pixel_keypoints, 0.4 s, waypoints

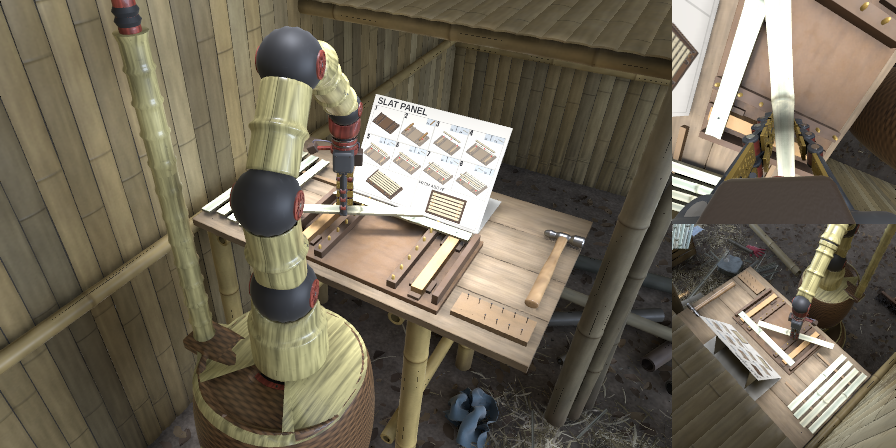R 22 -53 1434, 1 80 60, -9 60 -80, 31. Base. Camera 1713, -2 -80 -61

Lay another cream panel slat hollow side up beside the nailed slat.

R543417488543473479539478498 B500500500
